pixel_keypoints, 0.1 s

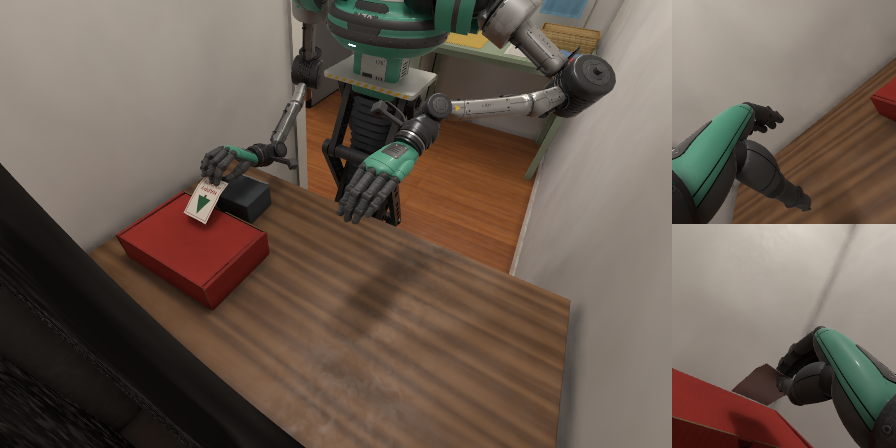R -297 -104 838, -52 80 -31, -23 -47 -85, 0, tips 11 42 123, 20 51 123, 4 52 123, -12 70 122, -28 72 109. L 48 -31 629, -31 87 39, 58 -15 80, 96, tips 15 12 123, 21 -106 124, 4 -106 126, -13 -107 122, -28 -104 102. Base. Camera 694, 4 -71 -70

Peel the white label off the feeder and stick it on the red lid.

R403393476375450479371443478t504526487i500489495m501489495r500500500l500500500 L548384500t500499500i500499500m500500500l500500500 B500500500
